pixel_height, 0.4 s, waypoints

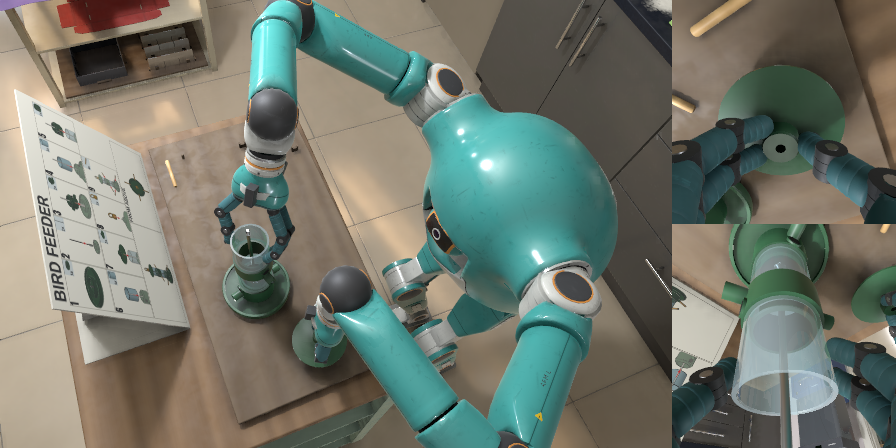R -85 819 394, -16 88 -44, 94 -1 -35, 56, tips 0 -38 145, 12 36 147, -12 35 147. L 39 945 277, -10 99 2, -11 0 -99, 17, tips 0 17 146, 12 -15 146, -12 -19 147. Base. Camera 1019, 6 88 47, 100 -7 0

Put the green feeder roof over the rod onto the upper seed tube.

R250243199500500500485t500511499i500491499m500491499 L321332096500500500485t500490496i500506498m500510497 B500500500
